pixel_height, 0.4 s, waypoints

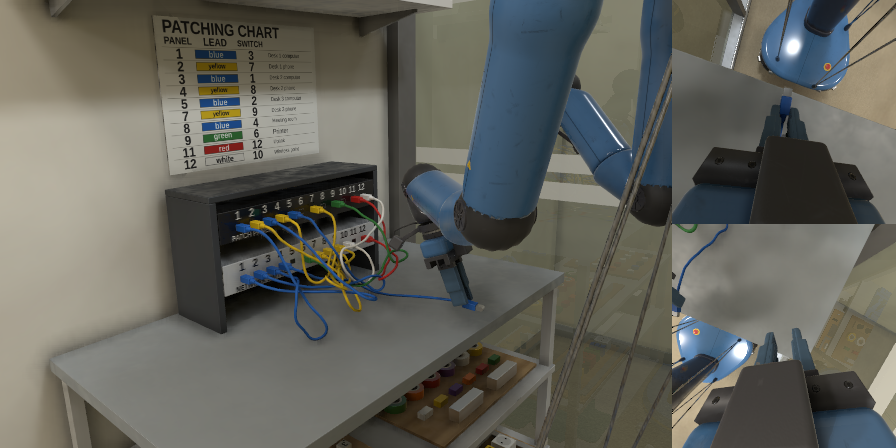R 373 217 1163, -34 92 21, 14 -17 98, 24. L 220 382 949, 29 94 -19, -55 0 -83, 14. Base. Camera 437, -1 24 97, 100 4 0

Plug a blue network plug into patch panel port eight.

R510186220 L447271098501445503486 B500500500
